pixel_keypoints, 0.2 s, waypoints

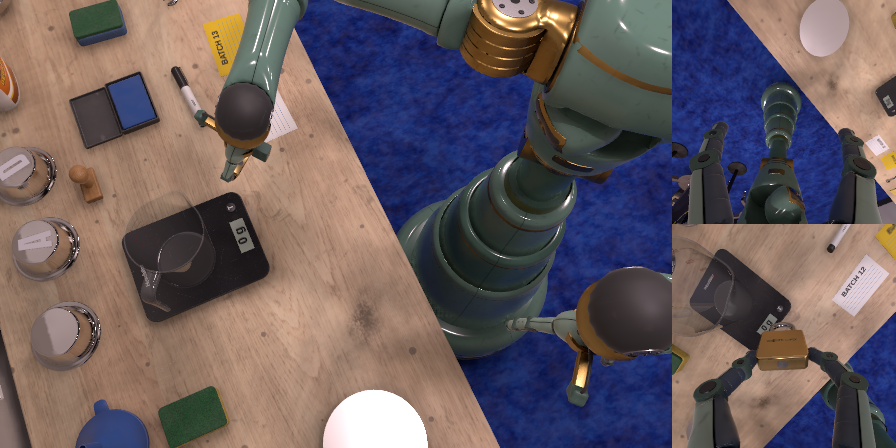R -139 -89 896, -19 24 95, 43 -85 30, 36, tips 0 -25 97, 0 22 97. L 228 121 639, 1 32 95, -93 -34 12, 83, tips 0 50 96, 0 -49 97. Camera 1050, -1 -32 -95

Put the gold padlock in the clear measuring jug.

R390370482378437484388399480t500506499i500491498 L768646500673648500771703500
